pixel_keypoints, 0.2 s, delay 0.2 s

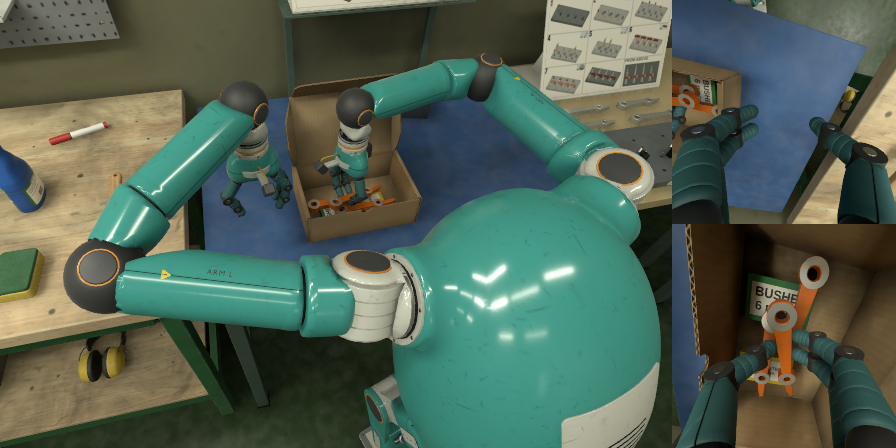R 29 -65 954, -3 63 78, -52 -68 53, 15, tips 0 -16 146, 12 16 147, -12 16 147. L -149 -39 817, -5 59 81, -90 32 -29, 56, tips 0 37 145, 12 -36 147, -12 -37 147. Base. Camera 1608, 3 -63 -78

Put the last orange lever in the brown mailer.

R515396500520471490504441510t500478500i500520500m500521500 L416403500403479499442459501t500500500i500500500m500500500 B500500500
